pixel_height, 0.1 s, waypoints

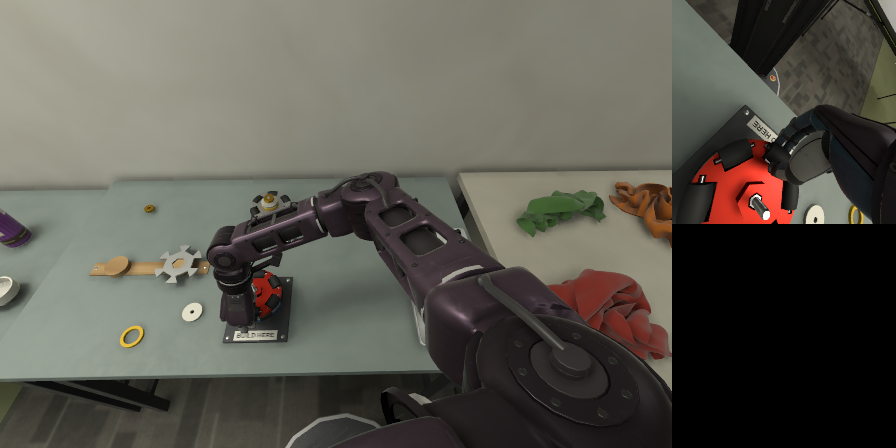R -186 611 258, -7 94 34, 1 34 -94, 18, tips 12 24 104, 19 55 105, 5 55 105, -9 36 47, -18 36 43. Base. Head -31 50. Camera 689, 0 77 64, 100 0 0

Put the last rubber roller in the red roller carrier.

R250312073500500493486t502515496i499493498m501492498r500500500l500500500 B500500500 E501500
